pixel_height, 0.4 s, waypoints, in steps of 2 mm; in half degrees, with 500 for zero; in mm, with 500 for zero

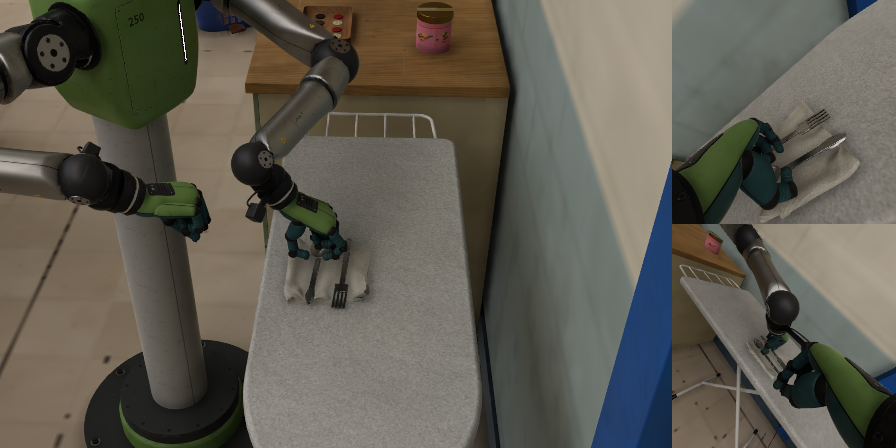R -240 884 1091, 23 97 11, 89 -25 37, 0, tips 9 48 122, 21 46 124, 6 44 68, -10 42 60, -22 40 54. L -44 1020 1180, 1 100 0, -100 1 8, 12, tips 17 -27 106, 17 -66 108, 6 -44 74, -10 -40 66, -21 -39 59. Camera 1924, -1 62 78, 100 1 0

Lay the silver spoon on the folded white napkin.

R193233520t503499501i499501500m500500500r500500500l500500500 L320221492500501500502t500501500i500498500m500501501r500500501l500500500
